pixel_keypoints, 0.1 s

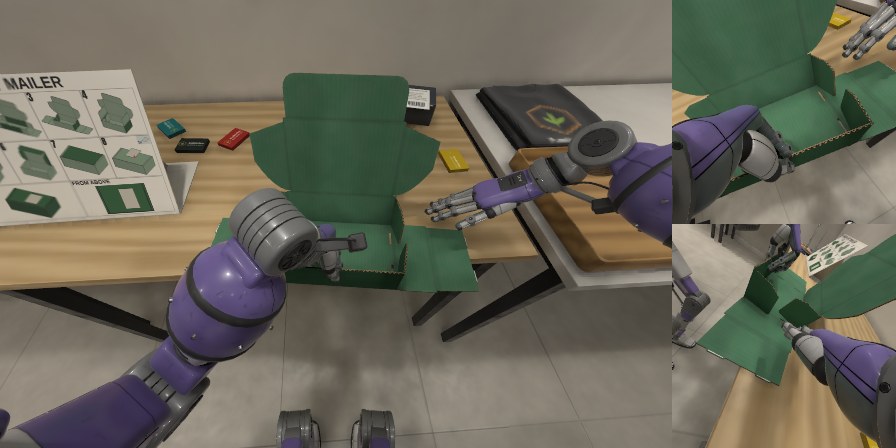R 307 3 535, 4 58 81, -99 -10 12, 29, tips 55 104 74, 27 143 97, 4 153 102, -17 142 101. L -3 89 452, 23 77 60, -1 62 -78, 0, tips 16 -40 124, 25 -52 126, 5 -54 126, -10 -43 56. Base. Head 0 55. Camera 1261, 0 -57 -82

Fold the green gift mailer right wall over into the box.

R662426564641485560617480550t500501500i499500500m500499501r500503495 L479496502497579496497563506t507467483i495514494m500515491r500500500 B500500500 E501499
